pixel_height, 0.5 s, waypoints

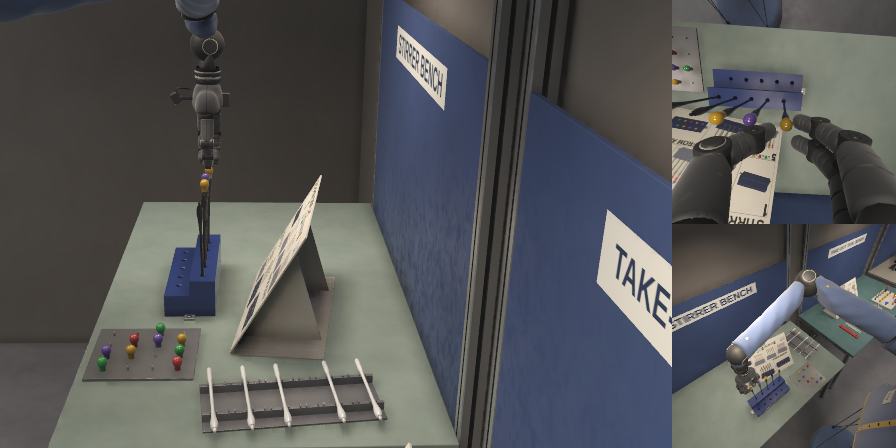R -282 564 1984, 0 100 -1, -8 1 100, 20, tips 0 -22 177, 15 21 178, -15 21 178. Base. Camera 866, 1 34 94, 100 -3 0

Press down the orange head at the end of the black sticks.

R208163284501500500501t500500500i500499499m500500500 B500500500
